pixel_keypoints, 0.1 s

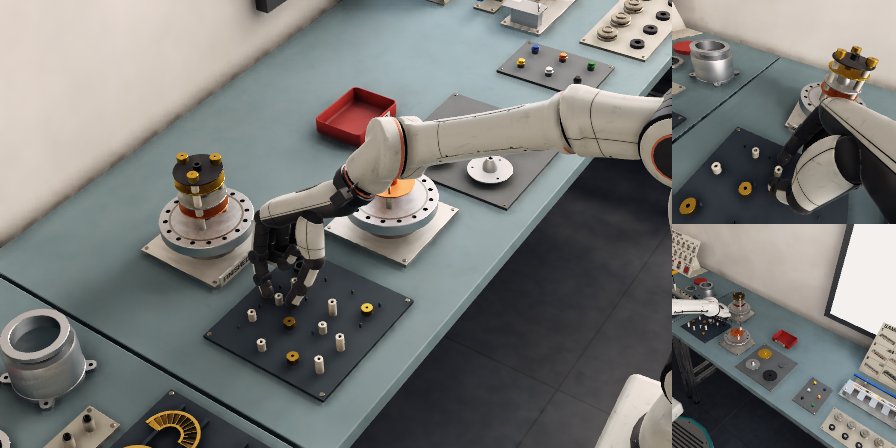R -84 100 1506, -16 93 33, -86 -29 42, 10, tips 21 44 176, 22 88 178, 9 62 106, -14 57 94, -30 56 84. Base. Camera 1079, -5 -75 -66

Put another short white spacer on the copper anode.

R455488501450603502437595500t500503500i501494500m500499500r500500500l500500500 B500500500
